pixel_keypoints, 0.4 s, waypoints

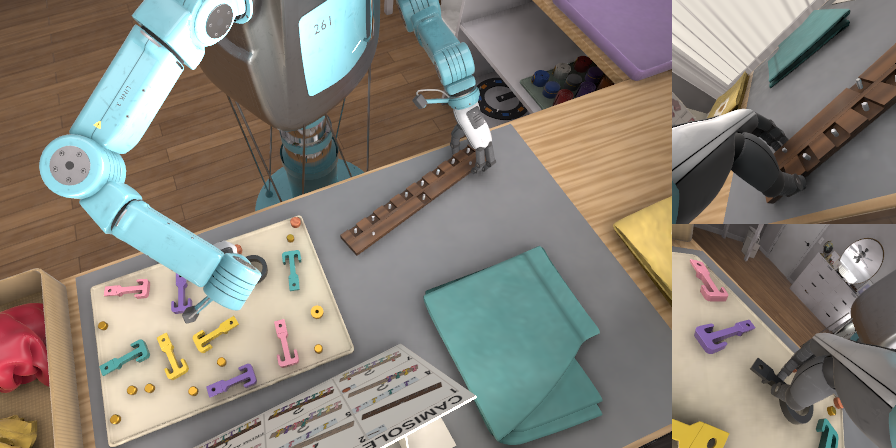R -206 107 925, 4 49 87, -41 -79 46, 0, tips 15 38 122, 17 58 124, 7 45 63. L 298 -150 1062, 4 49 87, -61 -68 41, 50, tips 16 -15 124, 21 -79 125, 4 -80 125. Base. Camera 880, -5 -49 -87

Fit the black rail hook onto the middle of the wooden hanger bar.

R385529482402576483399563484t504526488i504475487m500499501 L642355493622396491638421496t503466491i499524495m500513497
